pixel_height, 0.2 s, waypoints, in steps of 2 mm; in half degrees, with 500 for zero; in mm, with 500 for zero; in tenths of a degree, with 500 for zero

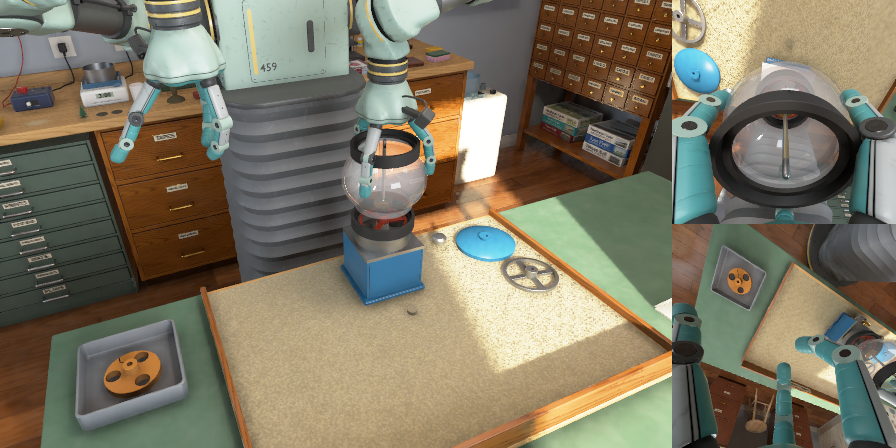R -186 257 594, 0 100 0, 92 0 39, 82, tips 0 -101 137, 20 12 146, -20 11 146. L 69 367 728, 0 100 1, -47 0 -89, 131, tips 0 76 148, 63 -35 147, -63 -35 147. Base. Camera 1393, -2 55 84, 100 3 0

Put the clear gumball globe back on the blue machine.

R200144568500500500499t500500500i500500500m500499499 L383172509500500500485t500475504i458523499m542521499 B500500500
